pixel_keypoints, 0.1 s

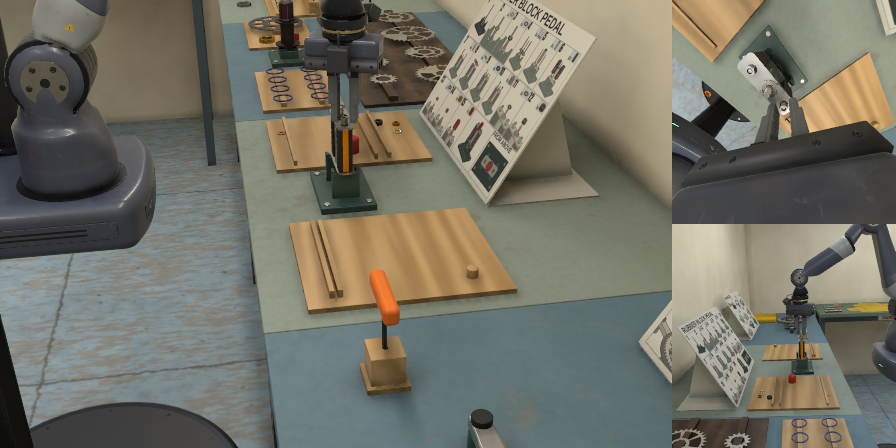R 14 -170 1276, 2 88 47, 97 9 -21, 17. Base. Camera 1456, -2 -88 -47

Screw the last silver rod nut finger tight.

R507219500496336494520332506 B500500500
